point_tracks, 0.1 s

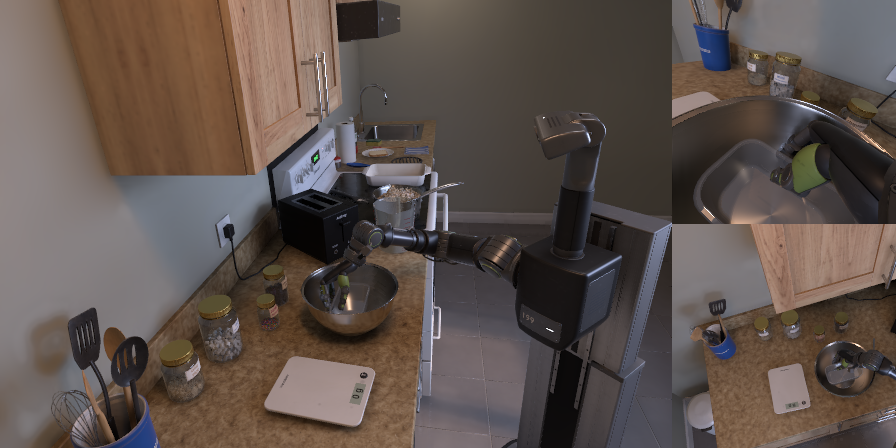R -2 222 1186, 10 99 -7, -98 11 15, 14, tips 16 36 113, 25 66 113, 6 65 114, -11 65 111, -27 64 99. Camera 756, -7 -91 -41
0: (330.0, 260.4, 1.195)
1: (340.5, 303.9, 1.184)
2: (328.2, 304.9, 1.189)
3: (0.016, 0.036, 0.113)
4: (0.025, 0.066, 0.113)
5: (0.006, 0.065, 0.114)
6: (-0.011, 0.065, 0.111)
7: (-0.027, 0.064, 0.099)

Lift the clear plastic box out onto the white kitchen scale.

0: (329.7, 259.9, 1.195)
1: (338.2, 303.5, 1.185)
2: (330.0, 304.2, 1.188)
3: (0.017, 0.048, 0.109)
4: (0.024, 0.062, 0.112)
5: (0.006, 0.062, 0.113)
7: (-0.027, 0.067, 0.099)
